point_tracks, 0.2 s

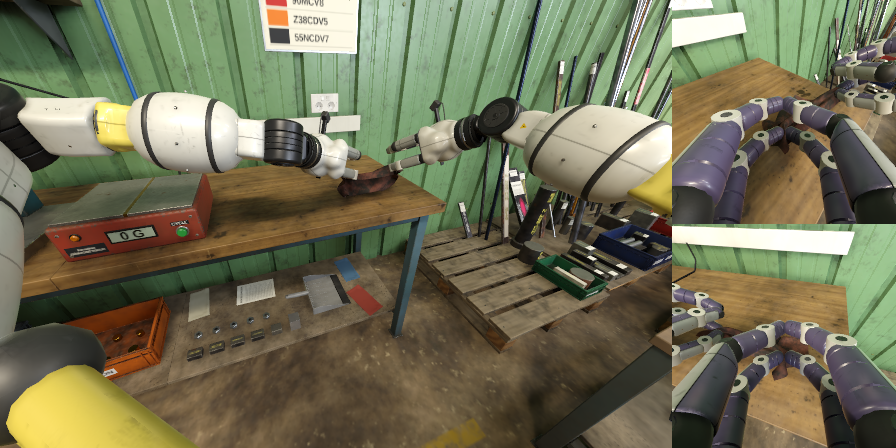R 210 -234 834, -54 1 84, 79 -32 52, 0, tips 29 -7 235, 29 11 236, -29 12 236, -29 -12 236. L 32 -203 811, 43 -9 90, 88 25 -40, 0, tips 29 7 235, 29 -11 236, -29 -11 235, -29 13 236. Camera 1260, 0 -85 -53
0: (423.7, 146.9, 0.733)
1: (392.6, 157.0, 0.829)
2: (396.4, 156.1, 0.839)
3: (0.029, -0.007, 0.235)
4: (0.029, 0.011, 0.236)
5: (-0.029, 0.012, 0.236)
6: (-0.029, -0.012, 0.236)
10: (328.5, 158.4, 0.703)
11: (347.1, 164.2, 0.807)
12: (341.9, 163.3, 0.815)
13: (0.029, 0.007, 0.235)
14: (0.029, -0.011, 0.236)
15: (-0.029, -0.011, 0.235)
16: (-0.029, 0.013, 0.236)

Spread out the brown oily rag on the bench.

0: (419.8, 133.5, 0.722)
1: (388.4, 144.1, 0.816)
2: (392.2, 143.2, 0.827)
3: (0.029, 0.020, 0.221)
4: (0.029, -0.029, 0.213)
5: (-0.029, -0.026, 0.214)
6: (-0.029, 0.028, 0.214)
10: (322.5, 140.0, 0.683)
11: (342.1, 148.8, 0.787)
12: (336.7, 148.0, 0.795)
13: (0.029, -0.020, 0.221)
14: (0.029, 0.028, 0.214)
15: (-0.029, 0.026, 0.215)
16: (-0.029, -0.027, 0.215)
